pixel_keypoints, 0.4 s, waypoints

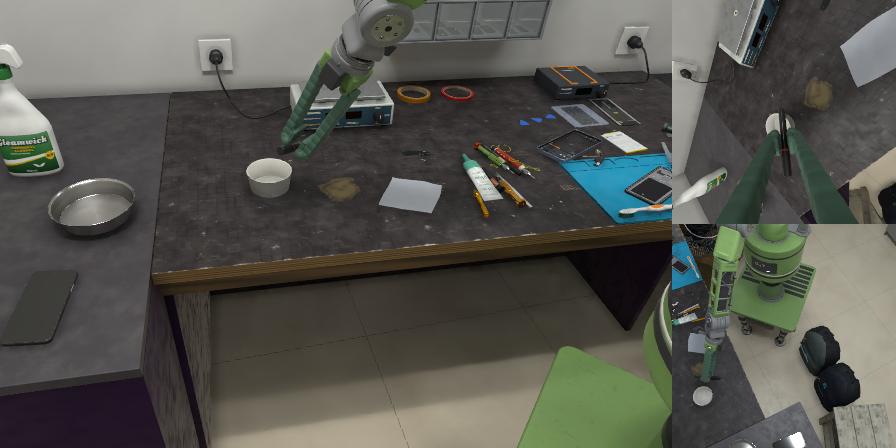R -67 -154 981, -41 45 79, 69 72 -5, 12. Camera 632, 4 -78 -62

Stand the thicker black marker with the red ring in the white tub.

R493305521453353508458371503
